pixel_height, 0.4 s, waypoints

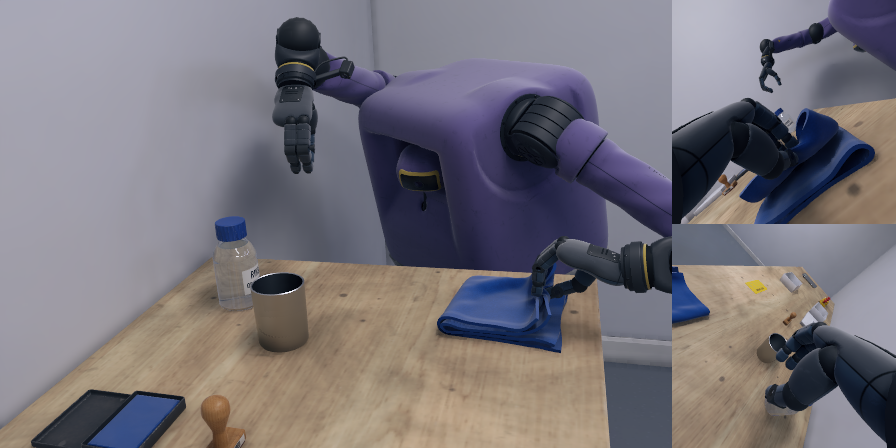R -69 256 1036, 0 100 -1, -18 -1 -98, 34, tips 17 16 105, 26 65 106, 7 65 106. L 257 424 870, -60 74 30, 66 67 -32, 0, tips 17 -28 105, 26 -42 107, 7 -42 107. Camera 478, -3 33 94, 100 8 0

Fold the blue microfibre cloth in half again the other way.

R304159222500500500499t500499500i500500500m500500500 L546284055500500500500t503471487i500521486m500512492
